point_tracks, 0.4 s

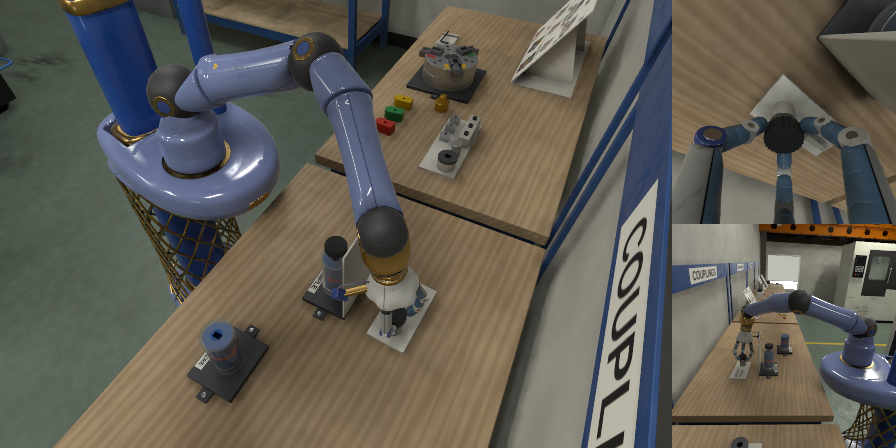R 114 169 806, 19 62 76, 35 -77 54, 39, tips 0 -30 147, 25 15 146, -21 12 146. Base. Camera 783, -1 -66 -75
0: (390.0, 279.5, 0.715)
1: (391.4, 327.1, 0.790)
2: (400.0, 299.3, 0.822)
3: (0.000, -0.030, 0.147)
4: (0.025, 0.015, 0.146)
5: (-0.021, 0.012, 0.146)
base: (0.000, 0.000, 0.000)

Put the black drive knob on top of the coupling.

0: (391.3, 270.1, 0.694)
1: (393.9, 316.0, 0.773)
2: (400.3, 295.2, 0.797)
3: (0.000, -0.020, 0.144)
4: (0.015, 0.008, 0.142)
5: (-0.012, 0.006, 0.143)
